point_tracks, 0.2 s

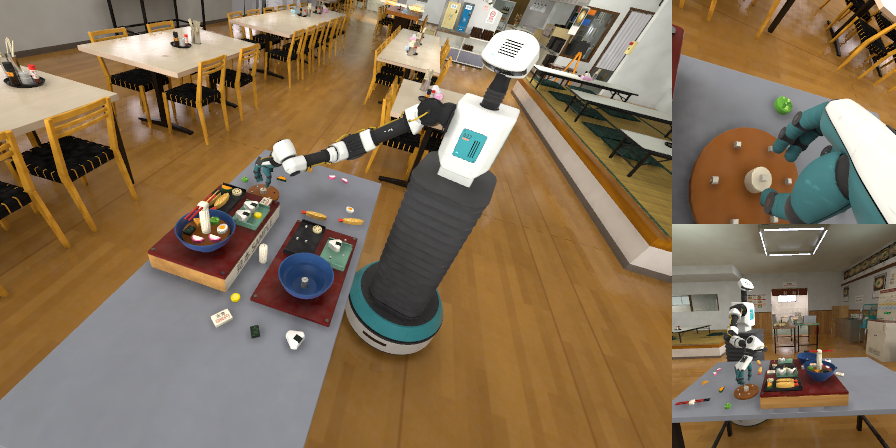R -312 -182 1334, -17 75 64, -72 -54 44, 35, tips 15 22 125, 23 72 125, 6 72 126, -10 40 66, -22 39 60. Base. Camera 1602, 17 -75 -64
0: (263.0, 155.8, 1.257)
1: (266.3, 183.7, 1.322)
2: (258.4, 177.5, 1.346)
3: (0.015, 0.022, 0.125)
4: (0.023, 0.072, 0.125)
5: (0.006, 0.072, 0.126)
6: (-0.010, 0.040, 0.066)
7: (-0.022, 0.039, 0.060)
base: (0.000, 0.000, 0.000)

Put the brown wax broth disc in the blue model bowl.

0: (263.1, 156.3, 1.259)
1: (267.2, 183.7, 1.327)
2: (257.8, 178.3, 1.345)
3: (0.015, 0.022, 0.124)
5: (0.007, 0.072, 0.125)
